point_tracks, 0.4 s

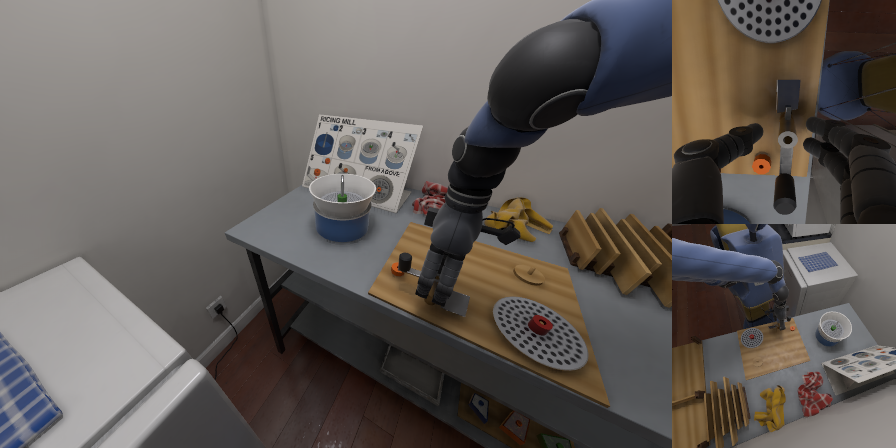R 205 113 458, 0 82 57, -53 49 -69, 54, tips 0 -39 177, 15 38 178, -15 38 178. Base. Head 15 35. Camera 428, 0 -82 -58
0: (452.7, 231.3, 0.389)
1: (439.0, 266.8, 0.483)
2: (430.8, 290.8, 0.432)
3: (0.000, -0.039, 0.177)
4: (0.015, 0.038, 0.178)
5: (-0.015, 0.038, 0.178)
base: (0.000, 0.000, 0.000)
head: (0.263, 0.612)

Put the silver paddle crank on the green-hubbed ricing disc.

0: (453.4, 231.6, 0.384)
1: (439.4, 267.3, 0.479)
2: (431.2, 291.8, 0.427)
5: (-0.015, 0.038, 0.179)
